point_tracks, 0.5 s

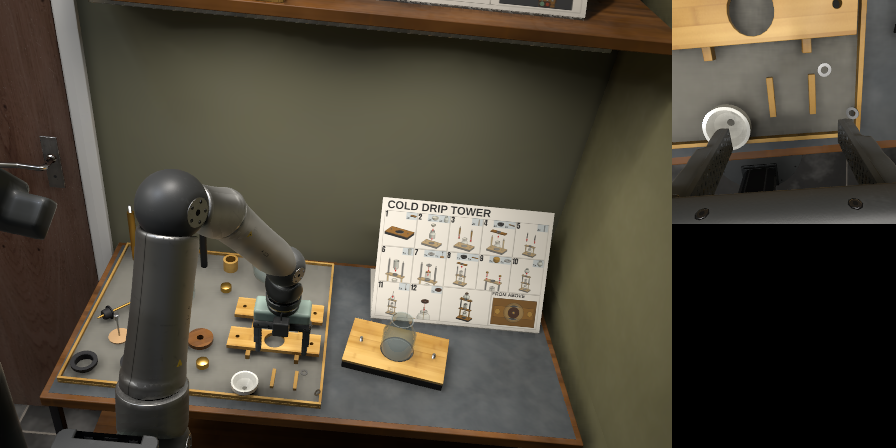R -114 255 1358, -8 79 61, 100 10 1, 84. Base. Camera 1910, 8 -81 -59
0: (282.3, 304.5, 1.285)
1: (255.5, 343.2, 1.357)
2: (305.3, 348.0, 1.358)
base: (0.000, 0.000, 0.000)

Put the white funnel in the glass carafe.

0: (246.3, 324.0, 1.288)
1: (221.7, 362.9, 1.358)
2: (270.0, 367.5, 1.359)
